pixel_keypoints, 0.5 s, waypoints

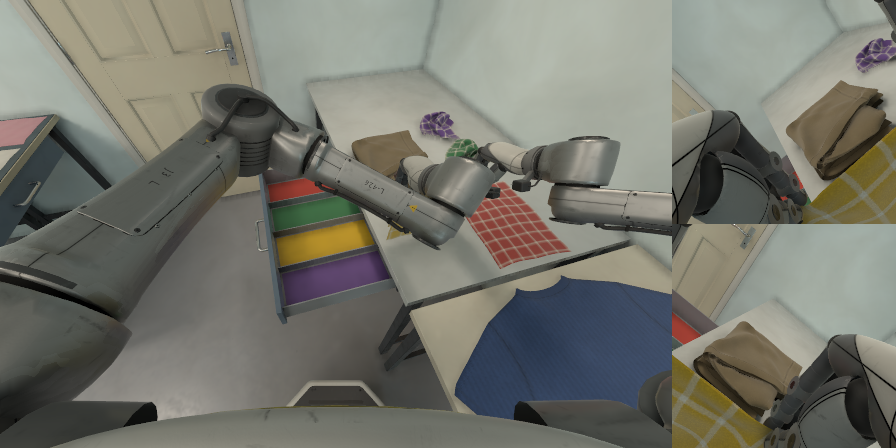R 355 -113 648, -6 40 91, -33 -87 36, 0, tips 17 40 135, 24 53 135, 7 59 136, -11 51 131. L 181 -78 621, -7 40 91, 14 91 -39, 0, tips 18 -45 134, 27 -55 136, 6 -54 135, -11 -51 132. Base. Head 0 52. Camera 1470, 0 -62 -79

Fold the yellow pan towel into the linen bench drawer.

R645385507619435507615426506t504534485i496482491m499487494r500500500 L569405507553455506552444506t503470485i493519491m499510494 B500500500
